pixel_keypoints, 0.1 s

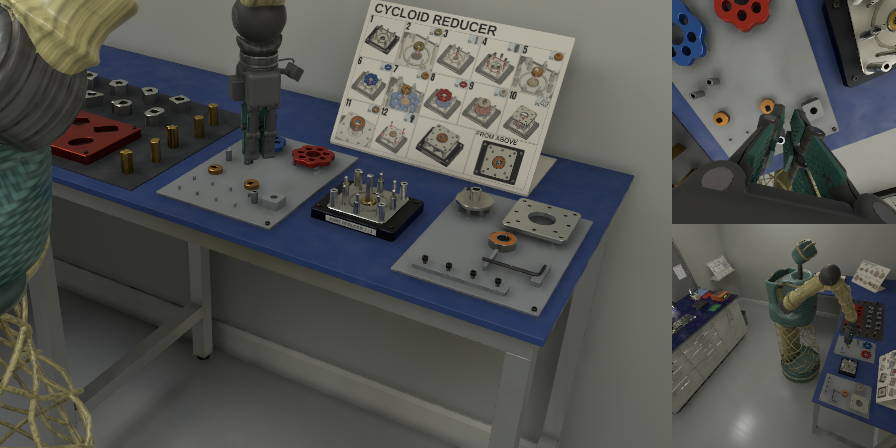R -135 -134 1481, -5 86 50, 34 49 -80, 11. Base. Camera 722, 5 -87 -50

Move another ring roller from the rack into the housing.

R448287489446382487450389492 B500500500
